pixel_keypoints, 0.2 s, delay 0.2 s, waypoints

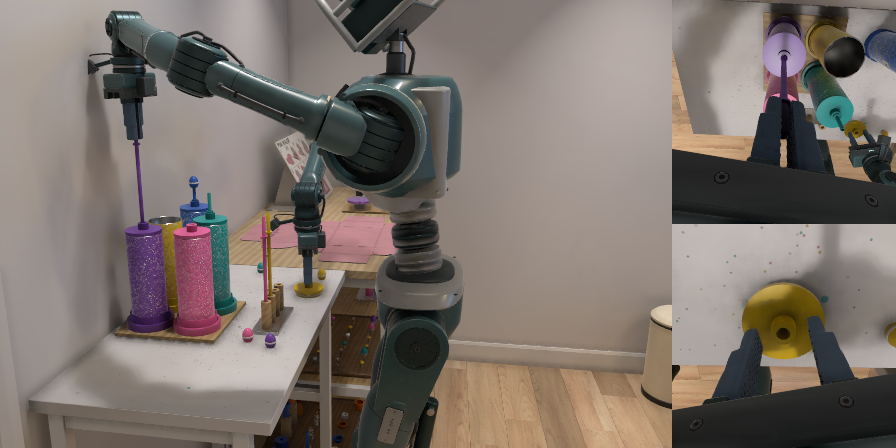R -71 131 1634, 0 97 25, -7 -25 97, 40. L -411 -185 1328, 1 97 25, 34 -24 91, 7. Base. Camera 587, 0 -97 -25

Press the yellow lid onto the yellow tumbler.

R470516503471587512471582494 L297343517305427514300430520 B499500500
